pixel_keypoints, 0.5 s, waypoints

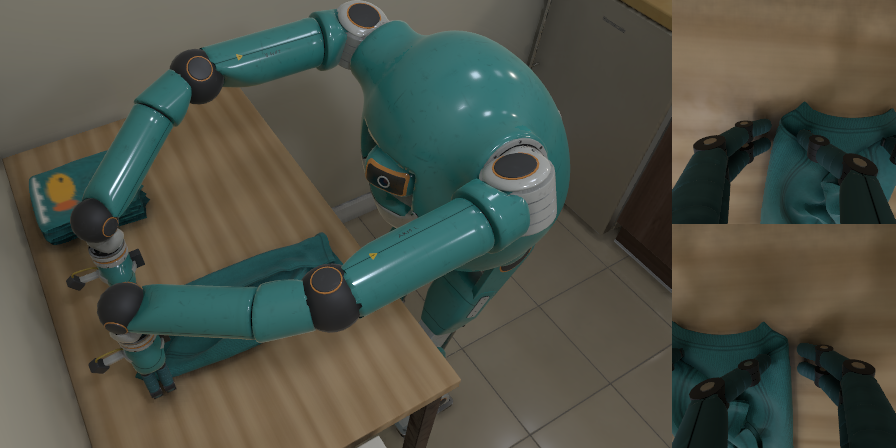R -379 155 1141, 3 69 73, -50 -62 61, 28, tips 0 -23 145, 12 22 146, -12 22 146. L -311 260 1053, -3 60 80, -49 -71 51, 28, tips 0 23 145, 12 -22 147, -12 -22 146. Base. Camera 1793, 0 -64 -76

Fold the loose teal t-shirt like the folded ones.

R282563502303634504297611501t500500500i500500500m500500500 L307678503317705503326739503t500500500i500500500m500500500 B500500500
